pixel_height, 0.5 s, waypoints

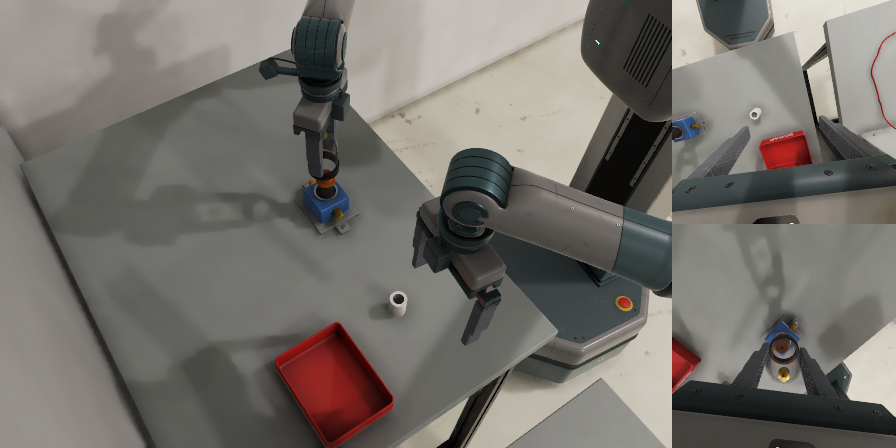R -27 890 757, 0 100 0, 35 0 94, 54. L 155 829 440, 0 100 0, 44 0 -90, 128. Camera 1041, 0 82 57, 100 0 0

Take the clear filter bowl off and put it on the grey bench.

R297118146500577500489 L444295213500500500500
